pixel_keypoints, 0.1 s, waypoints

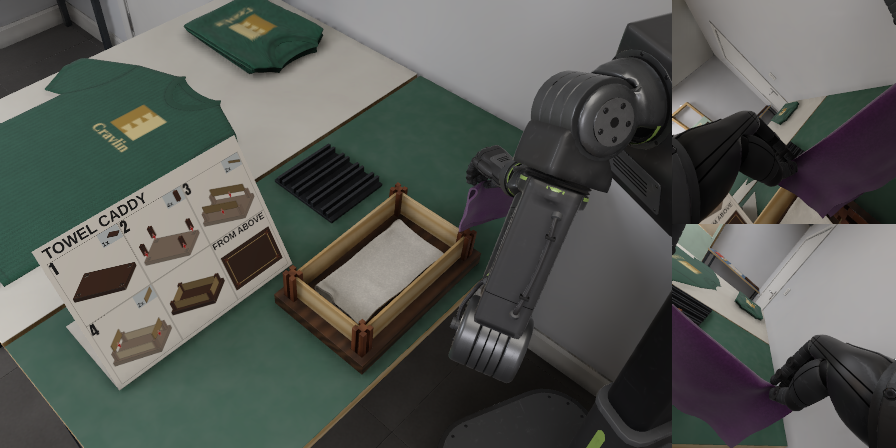R 451 -141 1292, -16 35 92, -37 -89 28, 1, tips 12 24 105, 19 38 104, 4 39 105, -11 38 103, -23 40 92. L 277 -85 1242, -16 36 92, 36 89 -28, 0, tips 12 -27 104, 15 -40 105, 3 -40 105, -11 -38 103, -23 -40 92. Base. Camera 1106, 0 -67 -74

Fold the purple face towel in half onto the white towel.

R764344500733395501730385499t502517495i498493496m499496498l500500500 L673386500649437500645423500t502488495i502508497m500504498r500499500l500500500 B501502503
